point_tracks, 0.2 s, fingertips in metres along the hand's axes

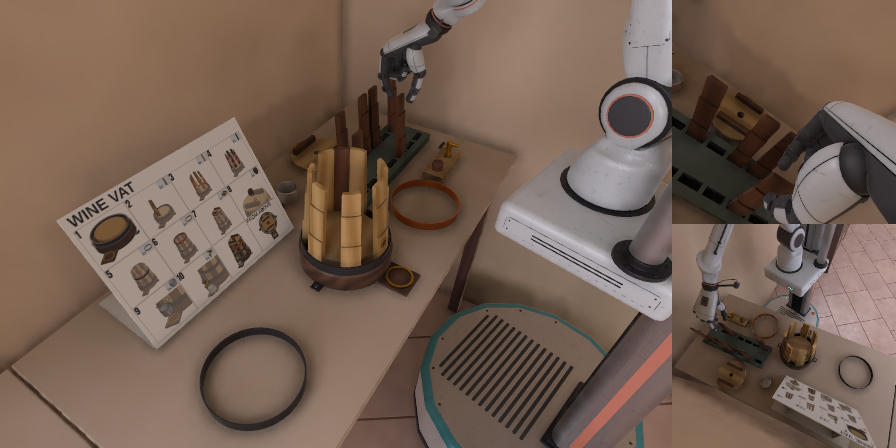R 171 -348 1195, 5 76 65, -84 -33 44, 20, tips 22 37 177, 22 95 178, 9 62 106, -14 57 94, -31 55 85. Camera 1533, 0 -73 -68
0: (401.2, 47.2, 1.116)
1: (406.0, 94.2, 1.186)
2: (392.5, 91.2, 1.204)
3 thumb: (0.022, 0.037, 0.177)
4 index: (0.022, 0.095, 0.178)
5 middle: (0.009, 0.062, 0.106)
6 ring: (-0.014, 0.057, 0.094)
7 little: (-0.031, 0.055, 0.085)

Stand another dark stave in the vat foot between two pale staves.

0: (401.5, 52.6, 1.126)
1: (406.2, 98.9, 1.196)
2: (392.9, 95.9, 1.213)
3 thumb: (0.021, 0.037, 0.177)
7 little: (-0.030, 0.055, 0.085)
